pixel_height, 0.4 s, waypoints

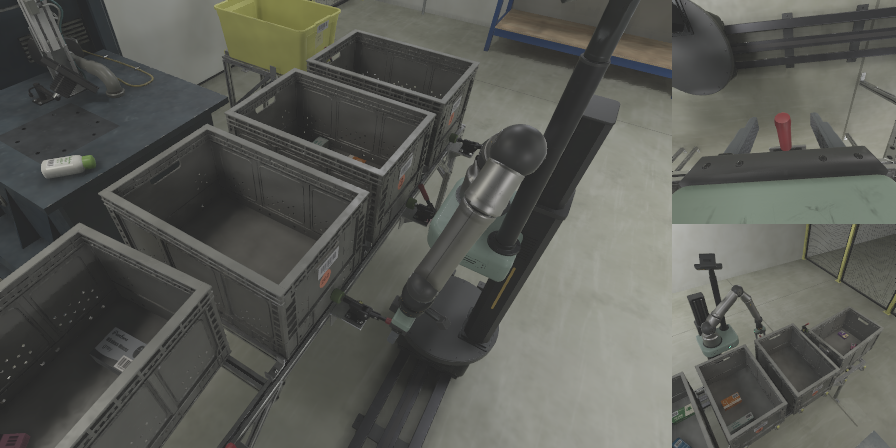R 204 1005 577, -12 99 7, -52 0 -85, 75. Base. Camera 1047, 2 72 69, 100 -3 0

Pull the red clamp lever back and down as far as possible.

R402309132500500500535 B500500500
